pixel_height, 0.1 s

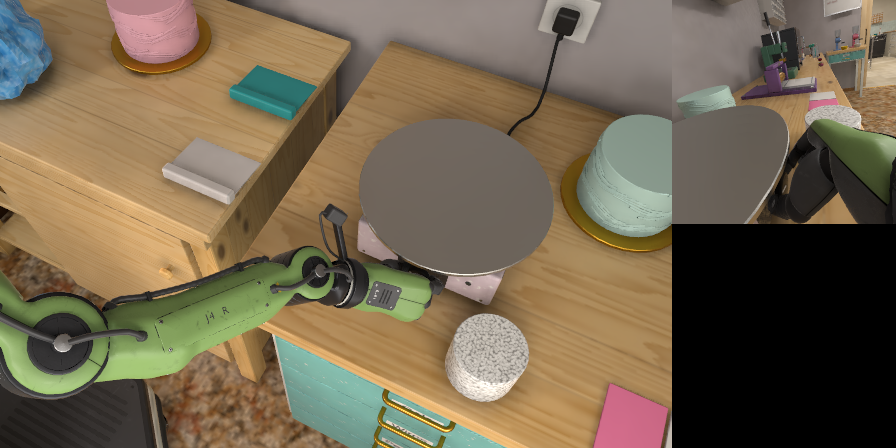R 120 770 418, 37 72 59, 86 -2 -51, 17, tips 15 24 124, 15 67 125, 6 45 63, -10 42 56. Camera 827, 0 84 55, 100 0 0

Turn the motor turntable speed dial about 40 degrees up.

R418273058509500501485t502520495i503482494m500500500r500500500
